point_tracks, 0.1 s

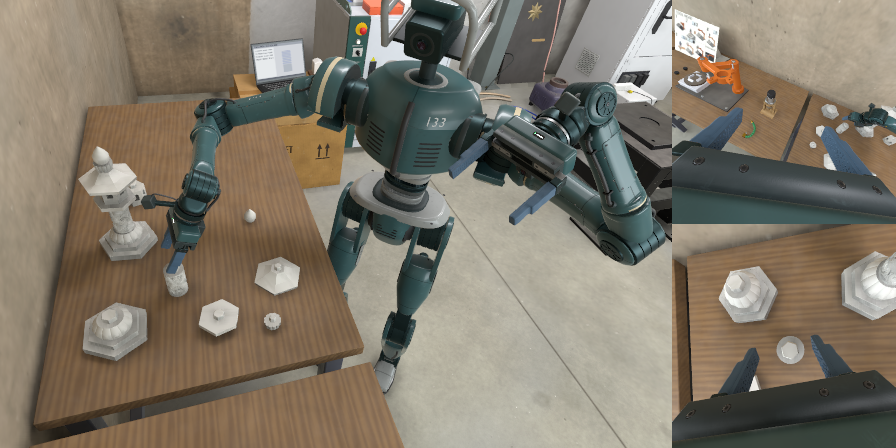R -392 75 1013, -49 74 45, -40 -65 64, 73. L 222 -48 641, -76 64 -6, -56 -61 57, 110. Base. Camera 1770, 10 -72 -69
0: (185.5, 216.5, 0.959)
1: (171.4, 269.2, 0.983)
2: (165.3, 241.4, 1.042)
10: (543.5, 139.3, 0.648)
11: (453.2, 167.1, 0.678)
12: (519.3, 216.5, 0.604)
base: (0.000, 0.000, 0.000)

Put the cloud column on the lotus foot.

0: (188.2, 217.0, 0.966)
1: (174.5, 269.2, 0.992)
2: (168.4, 241.5, 1.051)
10: (543.5, 139.3, 0.648)
11: (453.1, 167.1, 0.678)
12: (519.3, 216.5, 0.604)
